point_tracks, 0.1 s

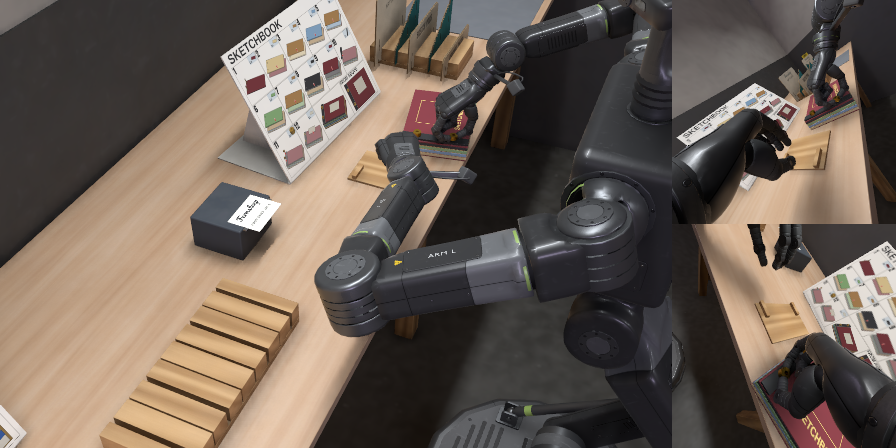R 256 -184 1686, 1 75 66, -97 17 -19, 4, tips 17 33 107, 19 59 108, 6 45 63, -10 42 56, -22 41 51. L 132 -115 1522, -4 29 96, 6 96 -29, 15, tips 15 -32 125, 21 -62 125, 4 -62 125, -12 -63 122, -27 -65 109. Base. Camera 1016, 0 -75 -66
0: (456.5, 91.9, 1.607)
1: (456.4, 138.3, 1.688)
2: (446.0, 140.0, 1.684)
3: (0.017, 0.033, 0.107)
4: (0.019, 0.059, 0.108)
5: (0.006, 0.045, 0.063)
6: (-0.010, 0.042, 0.056)
7: (-0.022, 0.041, 0.051)
10: (409.6, 141.8, 1.407)
11: (402.3, 173.7, 1.517)
12: (400.8, 157.0, 1.527)
13: (0.015, -0.032, 0.125)
14: (0.021, -0.062, 0.125)
15: (0.004, -0.062, 0.125)
16: (-0.012, -0.063, 0.122)
17: (-0.027, -0.065, 0.109)
base: (0.000, 0.000, 0.000)

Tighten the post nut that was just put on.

0: (456.5, 92.5, 1.606)
1: (456.9, 138.7, 1.688)
2: (445.7, 140.6, 1.683)
3: (0.017, 0.031, 0.107)
4: (0.019, 0.060, 0.108)
6: (-0.010, 0.041, 0.056)
7: (-0.021, 0.041, 0.052)
10: (409.6, 141.8, 1.407)
11: (402.3, 173.7, 1.517)
12: (400.8, 157.1, 1.527)
base: (0.000, 0.000, 0.001)
